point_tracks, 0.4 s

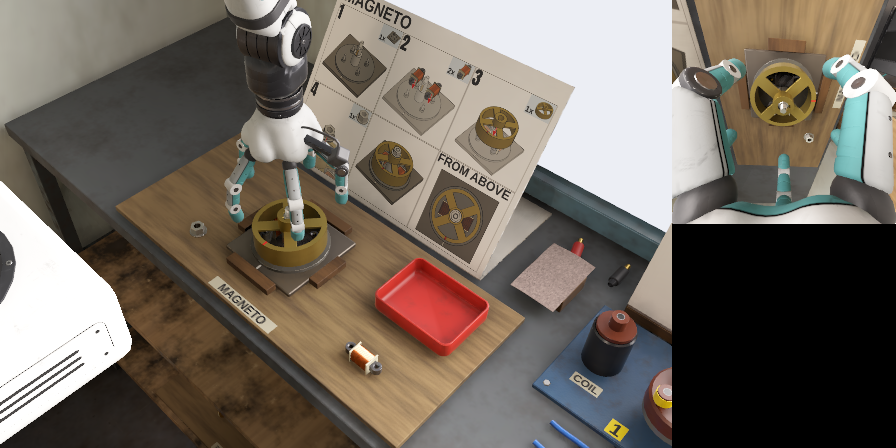R -69 -44 1017, 1 71 71, -100 -5 6, 136, tips 0 -76 146, 73 -24 147, 45 61 146, -45 62 147, -72 -24 147. Camera 817, -1 -70 -71
0: (280.3, 123.0, 0.932)
1: (341.1, 194.6, 1.012)
2: (230.7, 189.3, 1.022)
3: (0.000, -0.076, 0.146)
4: (0.073, -0.024, 0.147)
5: (0.045, 0.061, 0.146)
6: (-0.045, 0.062, 0.147)
7: (-0.072, -0.024, 0.147)

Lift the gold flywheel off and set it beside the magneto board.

0: (280.1, 125.7, 0.936)
1: (339.7, 196.7, 1.016)
2: (231.9, 191.6, 1.025)
3: (0.000, -0.073, 0.146)
4: (0.071, -0.023, 0.147)
5: (0.044, 0.060, 0.146)
6: (-0.044, 0.061, 0.147)
7: (-0.071, -0.023, 0.147)
